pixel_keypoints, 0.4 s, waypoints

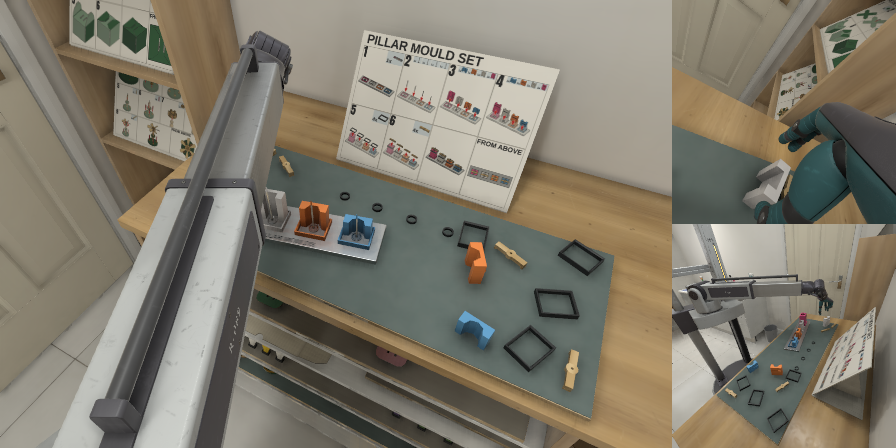R -211 -209 983, 2 68 73, -73 -49 48, 68, tips 15 6 122, 24 89 123, 7 89 123, -8 32 79, -18 32 70. Base. Camera 710, -3 -67 -74

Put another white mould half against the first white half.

R400289541422373536398346541t500500500i500500500m500499500r500500500l500500501 B500500500
